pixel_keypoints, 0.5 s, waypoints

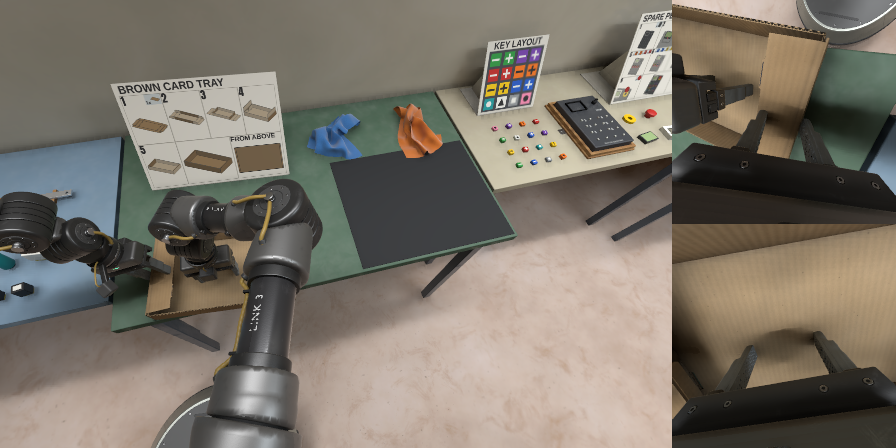R -311 134 837, -4 48 88, 97 -19 15, 80. L -445 119 780, 28 42 86, -95 27 18, 47. Base. Camera 1606, 4 -48 -88

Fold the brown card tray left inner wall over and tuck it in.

R369548506365580505402569505 L285548515310577513337567517 B500500500
